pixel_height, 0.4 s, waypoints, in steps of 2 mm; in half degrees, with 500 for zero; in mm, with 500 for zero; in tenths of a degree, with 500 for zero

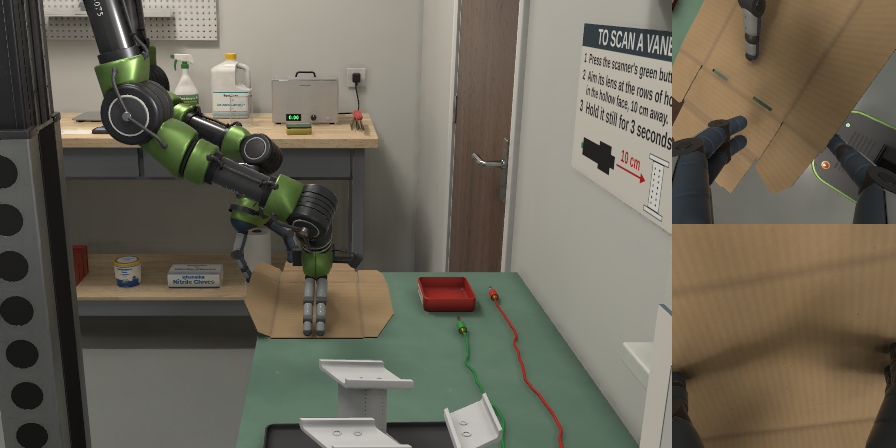R -31 580 1353, 2 100 -1, -5 -1 -100, 126, tips 0 -104 126, 12 103 128, -12 103 128. L -134 538 1522, 36 92 -17, -85 25 -47, 85, tips 0 54 145, 12 -48 147, -12 -48 147. Base. Camera 1397, 0 28 96, 100 0 0

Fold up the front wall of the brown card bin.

R316319403501499501500t500504503i500497502m500497502 L297251444500499508484t500491501i500500500m500500500 B500500500
